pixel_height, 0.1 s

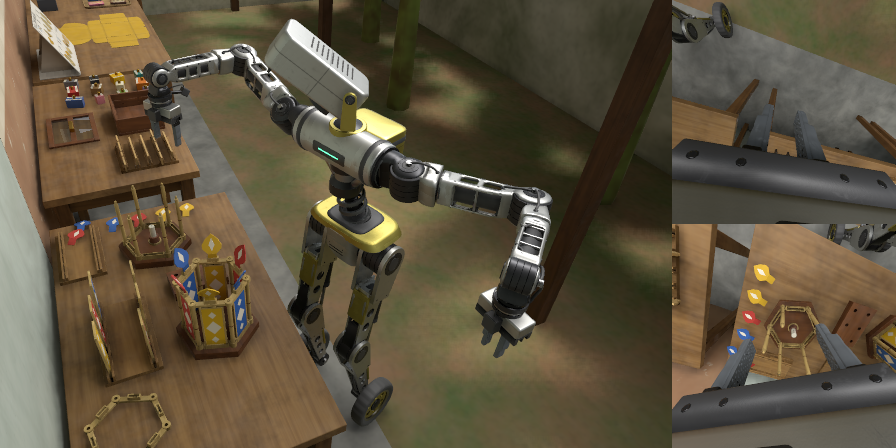R -489 871 1464, 0 100 0, 86 0 -51, 77. L 381 891 704, 0 100 0, 51 0 -86, 27. Base. Camera 1233, 3 63 77, 100 -5 0

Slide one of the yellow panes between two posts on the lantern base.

R167137362 L492345342 B500500462
